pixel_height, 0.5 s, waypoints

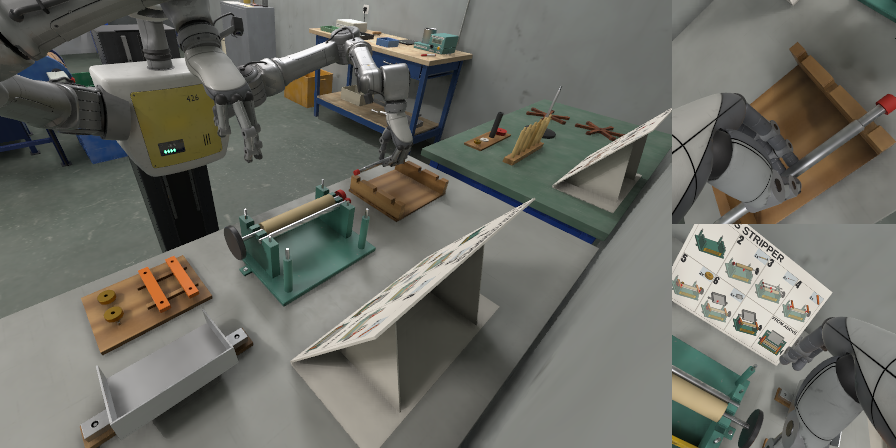R -158 255 549, -1 100 0, 64 0 -77, 93, tips 10 -3 134, 26 105 137, 6 108 135, -11 43 72. L 188 461 925, -22 94 27, -59 -35 73, 9, tips 16 -38 134, 25 -63 135, 7 -63 135, -12 -61 132. Base. Camera 554, 4 62 78, 100 -7 0

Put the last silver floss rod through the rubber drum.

R216157273499559500464t504520500i500485498m500478500r500500500 L383140161508553506491t500490496i499506499m500502499r500503499 B500500500
